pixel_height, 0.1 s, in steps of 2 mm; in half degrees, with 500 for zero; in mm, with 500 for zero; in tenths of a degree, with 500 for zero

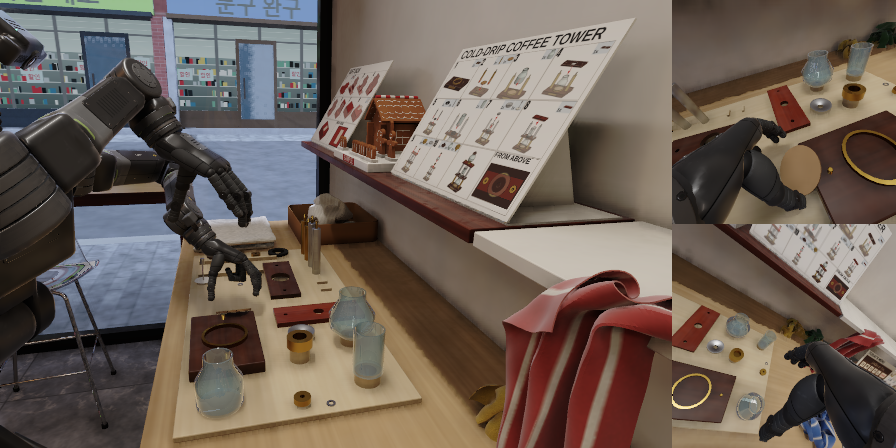R -203 191 708, 0 100 0, 100 0 -1, 96, tips 15 -12 123, 21 106 124, 4 106 125, -13 107 122, -28 104 102. L -234 452 981, 13 90 -41, -96 1 -28, 88, tips 15 4 124, 24 -98 125, 6 -98 125, -10 -41 66, -22 -39 60. Base. Camera 1281, 1 27 96, 100 -2 0

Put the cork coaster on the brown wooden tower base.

R208215545 L233298408499500501499t500500500i500500500m500500500r500500500l500500500 B500500500
